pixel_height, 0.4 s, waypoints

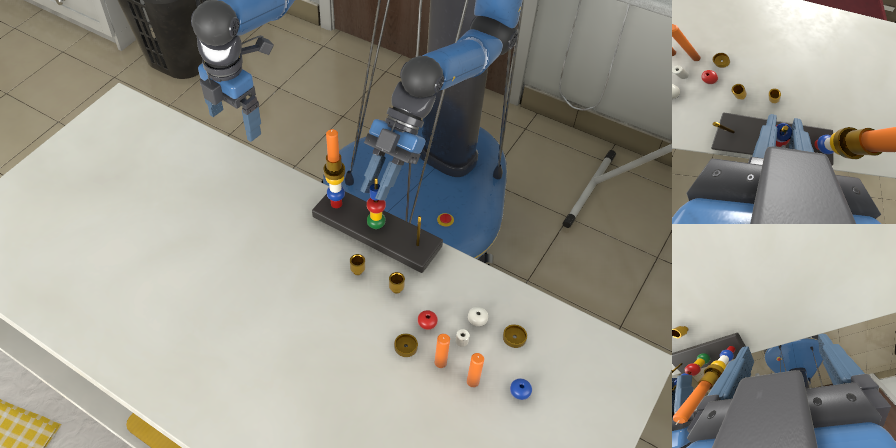R -235 1012 1066, 0 100 0, -74 0 67, 94. L 28 1087 947, -40 71 -58, -82 0 57, 22. Camera 1217, -3 78 62, 100 4 0

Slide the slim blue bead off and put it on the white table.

L375168193500500500497
